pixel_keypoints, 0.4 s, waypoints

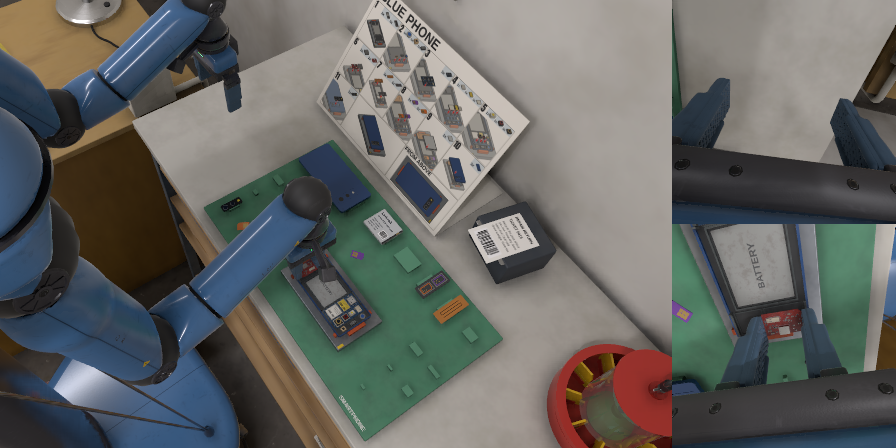R -56 76 1133, -6 50 86, -82 47 -32, 33. L -234 -272 1229, -5 49 87, -63 -69 36, 94. Base. Camera 1069, 6 -50 -86

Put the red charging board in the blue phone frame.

R469514502479552501458571502 L376230500 B500500500
